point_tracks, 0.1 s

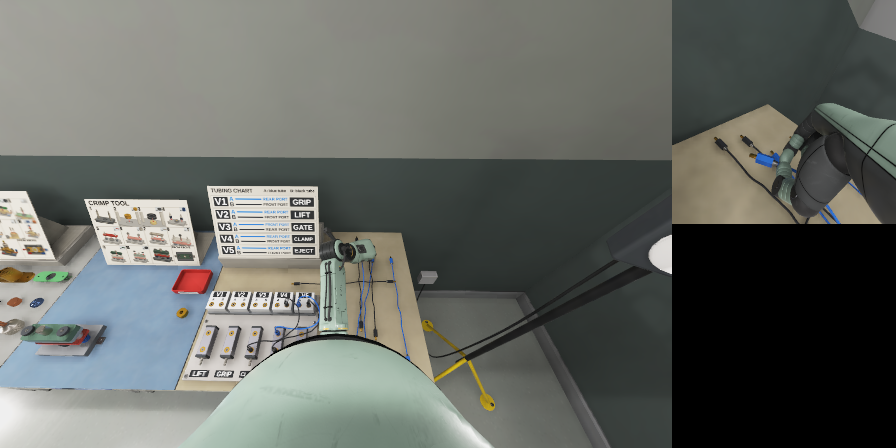R 99 129 965, 0 41 91, 95 -29 13, 0, tips 23 47 129, 25 61 131, 9 54 76, -13 52 68. Base. Head 0 49. Camera 903, 0 -66 -75
0: (361.6, 244.4, 0.855)
1: (356.3, 254.3, 0.963)
2: (360.7, 252.8, 0.966)
3: (0.023, 0.047, 0.129)
4: (0.025, 0.061, 0.131)
5: (0.009, 0.054, 0.076)
6: (-0.013, 0.052, 0.068)
base: (0.000, 0.000, 0.000)
head: (0.001, 0.851)

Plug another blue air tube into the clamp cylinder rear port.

0: (360.9, 237.5, 0.834)
1: (356.8, 249.9, 0.939)
2: (361.3, 247.8, 0.943)
3: (0.026, 0.069, 0.114)
4: (0.030, 0.040, 0.114)
